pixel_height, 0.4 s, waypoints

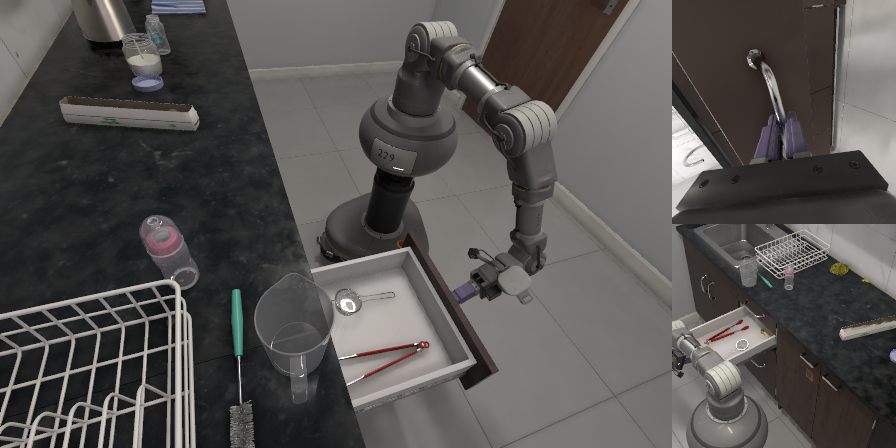R 360 725 382, -83 42 -37, 40 91 12, 11. Camera 759, 6 76 65, 100 -8 0

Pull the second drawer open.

R461297037500500500497
